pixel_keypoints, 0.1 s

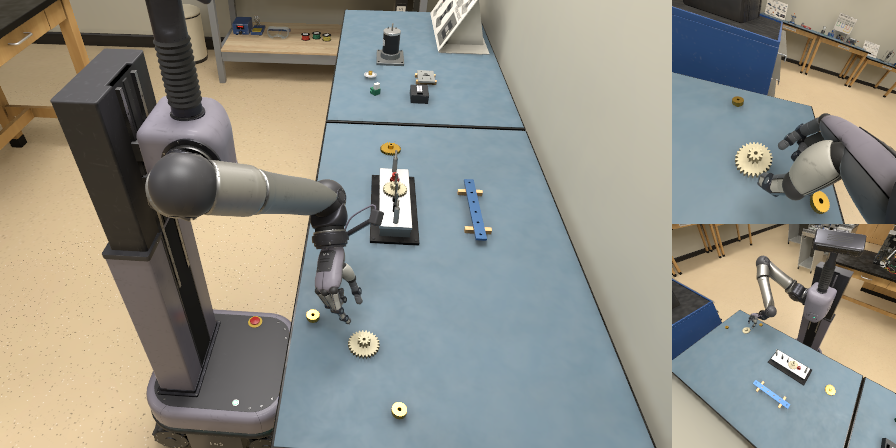R 29 151 893, 45 80 40, -45 59 -67, 22, tips 12 15 104, 13 64 106, 5 36 62, -8 34 55. Base. Camera 770, 0 -75 -66

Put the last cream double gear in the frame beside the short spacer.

R481561484517628481508651485t500500500i500499499m500500499r500500500 B500500500
